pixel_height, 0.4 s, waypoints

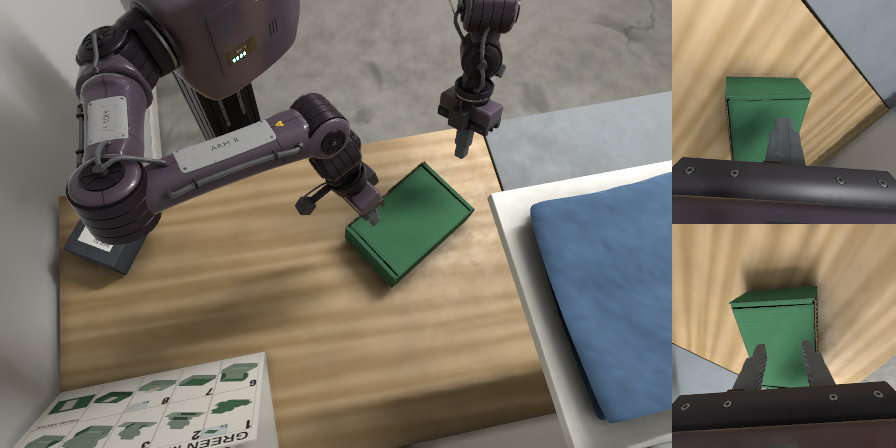R 63 872 332, 30 95 -9, -60 26 76, 40. L 260 873 463, 4 91 -42, 68 -33 -65, 0. Base. Camera 1054, 1 94 33, 100 -1 0

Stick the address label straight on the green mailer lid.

R365211181500500500500 L460151181500500500500 B489514478
